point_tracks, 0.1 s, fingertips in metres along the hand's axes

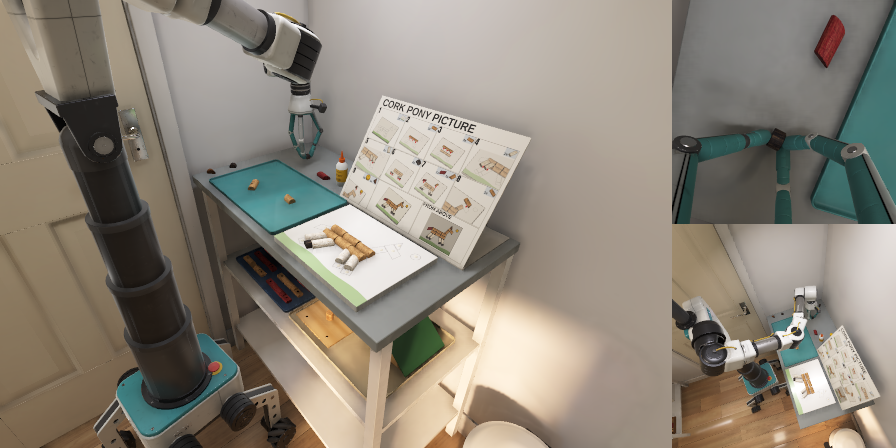R -108 -232 1268, 0 84 55, -88 26 -39, 8, tips 0 -22 199, 5 1 200, -4 1 200. Base. Camera 532, 0 -84 -55
0: (301.1, 118.9, 1.202)
1: (306.8, 153.3, 1.273)
2: (299.1, 154.9, 1.262)
3 thumb: (0.000, -0.022, 0.199)
4 index: (0.005, 0.001, 0.200)
5 middle: (-0.004, 0.001, 0.200)
base: (0.000, 0.000, 0.000)

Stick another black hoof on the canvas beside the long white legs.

0: (299.6, 120.5, 1.135)
1: (305.6, 157.4, 1.202)
2: (297.8, 157.9, 1.199)
3 thumb: (0.000, -0.019, 0.198)
4 index: (-0.002, -0.002, 0.197)
5 middle: (0.003, -0.002, 0.197)
